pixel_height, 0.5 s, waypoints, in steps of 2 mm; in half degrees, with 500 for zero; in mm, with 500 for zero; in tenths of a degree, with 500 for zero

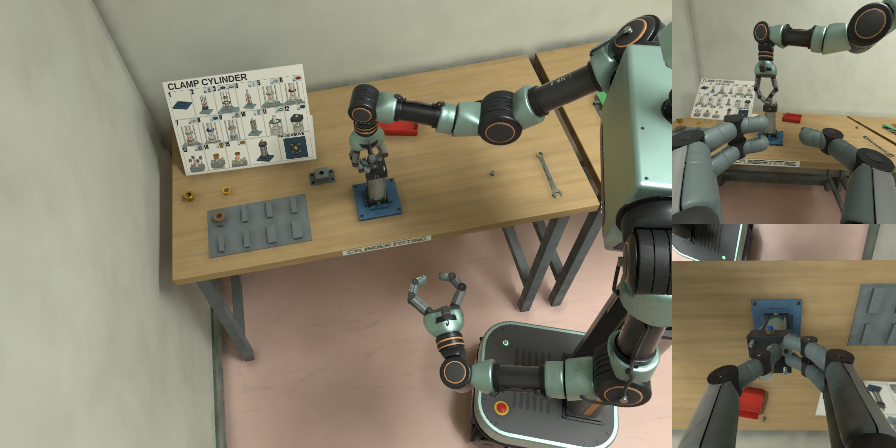R -24 1263 1006, 0 100 1, -98 1 -20, 1, tips 0 -11 145, 12 8 147, -12 8 146. L 112 1237 651, -17 -11 98, 99 0 17, 29, tips 0 24 129, 12 -23 131, -12 -23 131. Base. Camera 2317, -7 84 54, 100 9 0

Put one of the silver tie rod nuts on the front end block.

R368165526500500500499t500505498i500496499m500495498 L431274540500500500499t500501500i500500500m500500500 B500500500
